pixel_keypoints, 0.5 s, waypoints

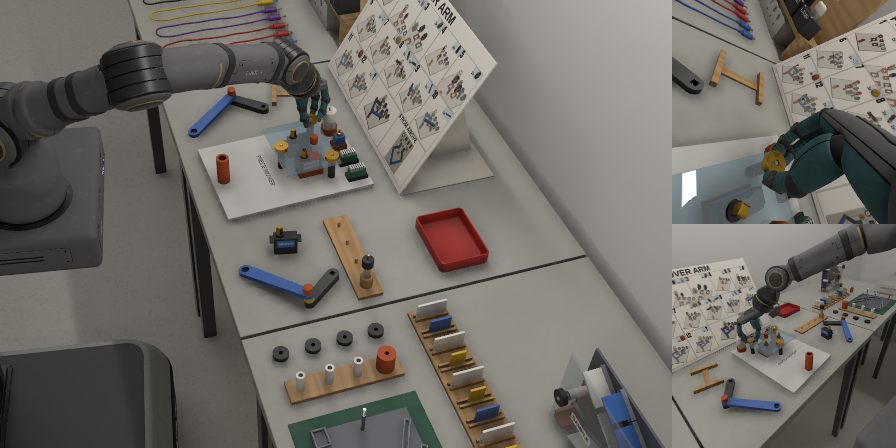R -47 -203 1714, -3 72 69, 51 -58 63, 17, tips 11 21 104, 19 53 106, 3 50 106. Camera 1134, 4 -71 -71

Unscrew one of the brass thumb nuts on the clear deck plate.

R475261499475345502473334497t502512497i499489496m501494498
